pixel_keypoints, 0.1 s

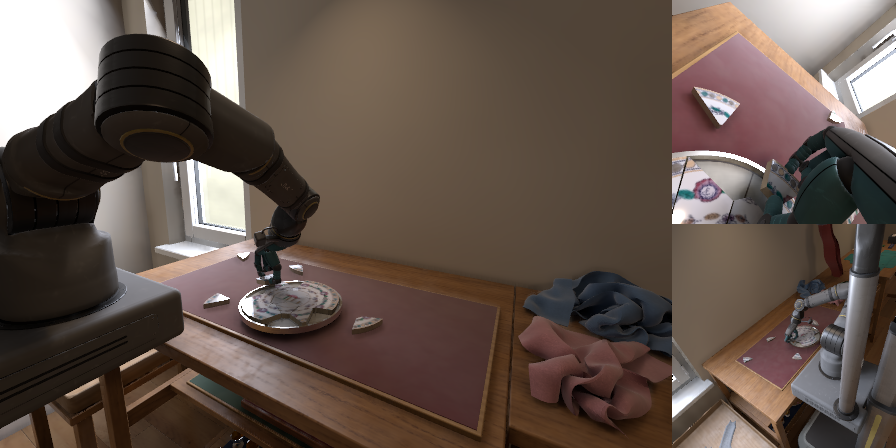R -148 127 680, 0 98 18, -66 -14 74, 14, tips 14 21 90, 14 58 91, 5 37 53. Base. Camera 1096, 1 -98 -22

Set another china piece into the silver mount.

R429507501434589509429585493t500506498i501495498m500500501
